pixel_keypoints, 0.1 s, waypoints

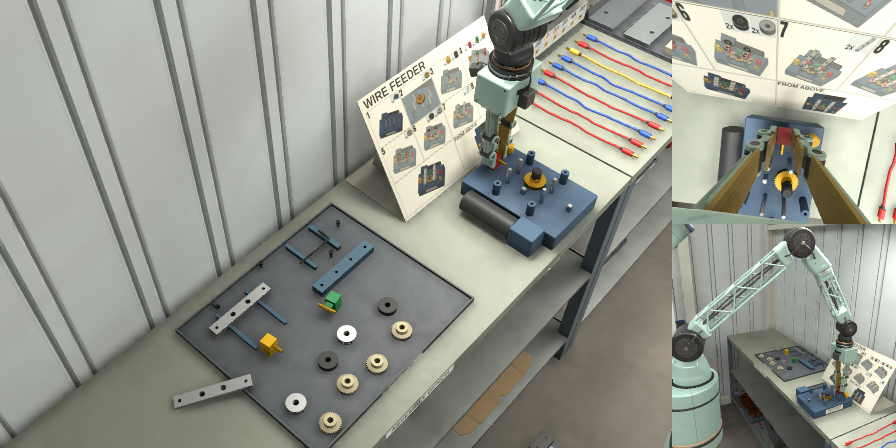R 358 -162 1753, 2 65 76, 69 -56 46, 29. Base. Camera 2099, -3 -65 -76

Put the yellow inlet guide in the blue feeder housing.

R665326495650396495664377497 B500500500
